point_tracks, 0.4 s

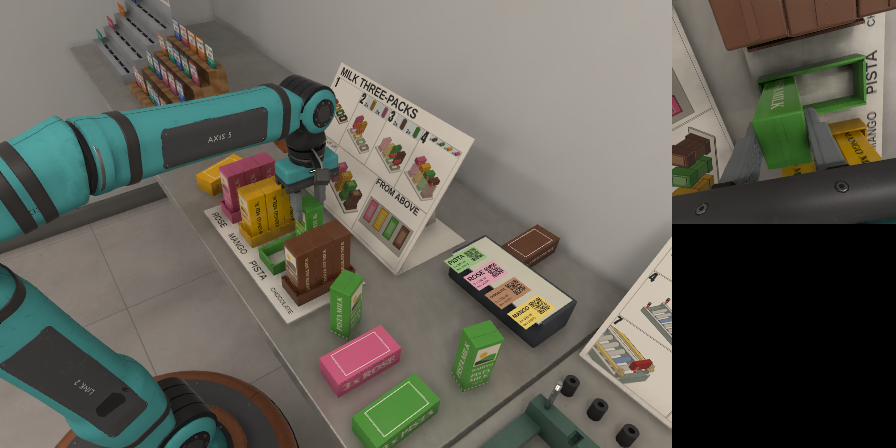R -54 -27 943, -1 77 64, -83 35 -44, 38. Base. Camera 694, 0 -77 -64
0: (305.8, 157.1, 0.867)
1: (320.0, 204.5, 0.956)
2: (294.9, 214.4, 0.931)
base: (0.000, 0.000, 0.000)

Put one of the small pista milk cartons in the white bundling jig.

0: (306.0, 157.2, 0.866)
1: (326.0, 202.0, 0.962)
2: (288.8, 216.9, 0.924)
